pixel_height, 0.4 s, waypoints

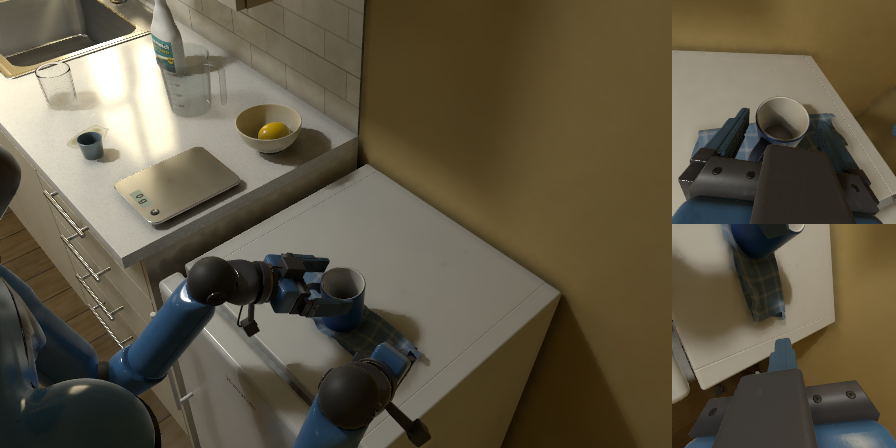R 112 820 559, 38 67 64, 50 -73 47, 0. L 8 820 728, 83 43 35, 39 0 -92, 94. Camera 922, 1 68 73, 100 -2 0

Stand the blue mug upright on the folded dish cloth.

R398367102500500500501 L309270155500500500500
